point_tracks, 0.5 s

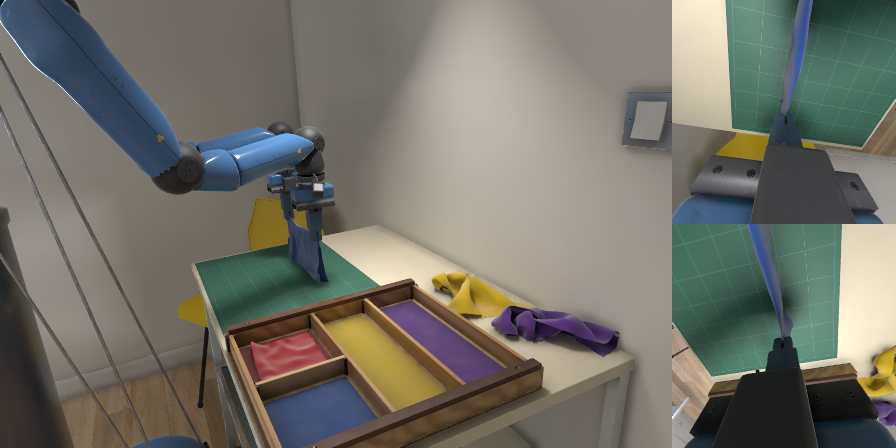R -50 27 1107, 6 95 31, 92 -17 36, 2. L -134 -26 1287, 7 95 31, -92 18 -36, 2. Base. Camera 1286, -7 -95 -31
0: (310.7, 186.0, 1.070)
1: (310.2, 234.9, 1.103)
2: (318.6, 233.3, 1.111)
10: (283.4, 172.1, 1.250)
11: (284.1, 214.5, 1.283)
12: (291.5, 213.1, 1.291)
base: (0.000, 0.000, 0.000)

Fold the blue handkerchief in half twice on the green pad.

0: (310.6, 186.1, 1.070)
1: (310.4, 234.9, 1.103)
2: (318.1, 233.4, 1.111)
10: (283.3, 172.2, 1.250)
11: (284.2, 214.5, 1.283)
12: (291.0, 213.3, 1.290)
